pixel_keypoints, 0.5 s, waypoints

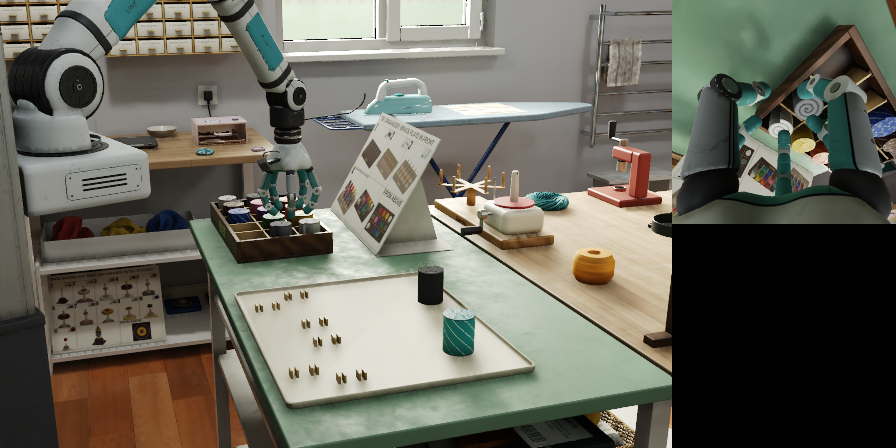R -103 -37 1805, 1 96 29, -12 -28 95, 60, tips 0 -38 147, 36 -12 146, 22 31 147, -22 30 147, -36 -12 146. Base. Camera 1396, -1 -96 -28

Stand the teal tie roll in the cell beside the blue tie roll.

R498413405497509403500491411t500500500i501500500m500501500r500500500l499499500
